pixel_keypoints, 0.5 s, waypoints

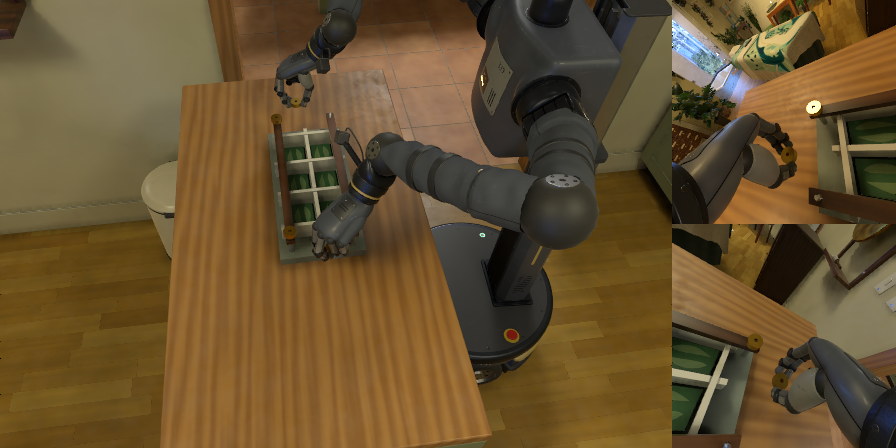R -97 -294 1299, 0 62 79, -99 -12 10, 18, tips 16 28 124, 24 61 125, 6 61 125, -10 43 56, -22 42 51. L -4 43 1033, 1 61 79, 79 -49 36, 18, tips 16 -30 124, 24 -64 126, 6 -62 125, -10 -43 56, -22 -42 51. Base. Camera 930, 0 -61 -79

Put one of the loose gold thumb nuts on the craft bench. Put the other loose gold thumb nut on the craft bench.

R436263537443328533437321537t500512497i499494498m499493497r499500500l501499501 L490510522497566513485565527t502487497i498510497m500502499r500500500l501500500 B500500500
